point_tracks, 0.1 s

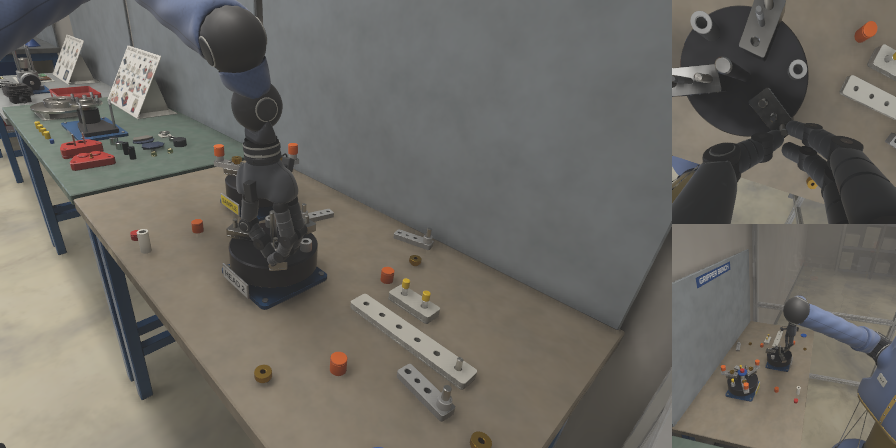R -114 49 761, 2 87 49, 89 21 -41, 0, tips 0 -12 177, 15 12 179, -15 8 177. Base. Camera 540, 5 -88 -48
0: (266.0, 189.9, 0.702)
1: (268.4, 248.2, 0.765)
2: (277.3, 250.7, 0.756)
3: (0.000, -0.012, 0.177)
4: (0.015, 0.012, 0.179)
5: (-0.015, 0.008, 0.177)
base: (0.000, 0.000, 0.000)

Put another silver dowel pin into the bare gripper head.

0: (265.8, 191.9, 0.704)
1: (268.0, 249.8, 0.767)
2: (277.4, 252.4, 0.758)
3: (0.000, -0.014, 0.176)
4: (0.015, 0.013, 0.179)
5: (-0.015, 0.010, 0.177)
